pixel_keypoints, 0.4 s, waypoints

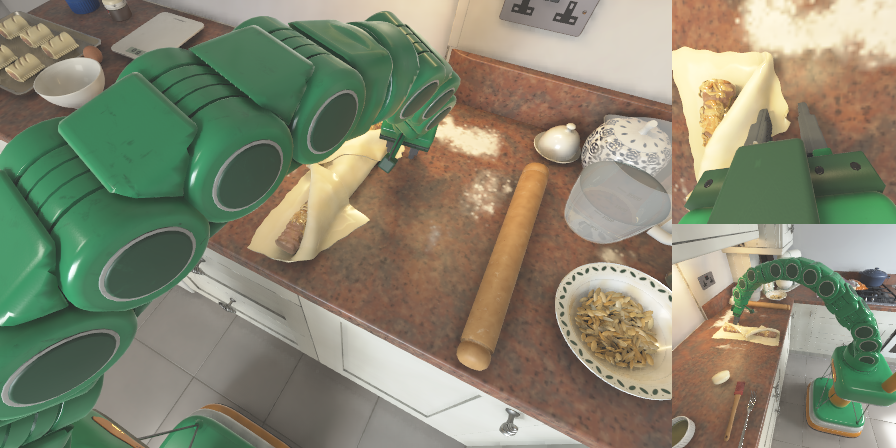R 139 -160 747, 6 15 99, 95 30 -11, 36. Camera 1481, -3 -53 -84

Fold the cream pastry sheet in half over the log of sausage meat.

R575351499554382499579393499
